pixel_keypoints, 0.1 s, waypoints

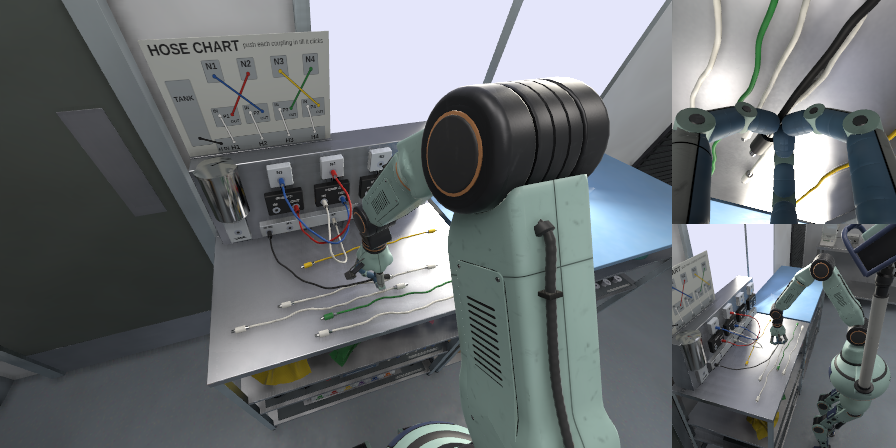R 112 155 739, 12 69 72, -22 -69 69, 1, tips 0 -13 133, 7 3 133, -4 3 133. Base. Head -15 45. Camera 696, 0 -71 -71

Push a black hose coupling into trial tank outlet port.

R501569416508606434506600425t500506497i490496493m509495493 B500500500 E499500
